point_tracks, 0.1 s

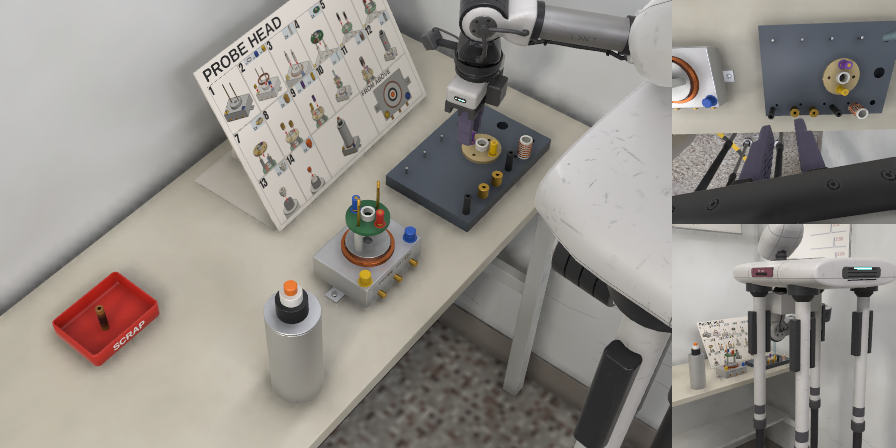R 206 -145 1555, 1 66 75, 48 -66 57, 25. Base. Camera 1258, -1 -65 -76
0: (475.7, 68.8, 1.465)
1: (462.5, 137.9, 1.542)
2: (474.2, 120.2, 1.568)
base: (0.000, 0.000, 0.000)

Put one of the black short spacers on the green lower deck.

0: (497.8, 69.2, 1.502)
1: (482.5, 135.8, 1.581)
2: (496.2, 119.4, 1.605)
